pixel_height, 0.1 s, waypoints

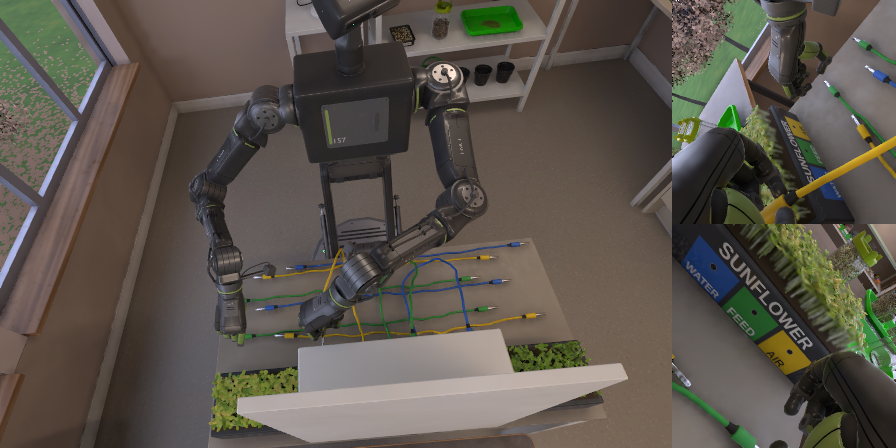R -351 970 316, -19 98 -3, 13 -1 -99, 12, tips 17 27 106, 17 66 108, 6 43 74, -10 40 66, -22 39 60. L -113 842 268, 3 96 -27, 100 -1 7, 1, tips 17 -35 106, 18 -57 107, 7 -45 62, -10 -42 56, -22 -42 51. Base. Camera 1035, -8 83 55, 100 10 0

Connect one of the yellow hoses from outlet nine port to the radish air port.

R241329062500500500501t500500500i500500500m500500500r500500500l500500500 L321330190498500500499t502484491i504517488m500500500r500501501l501501501
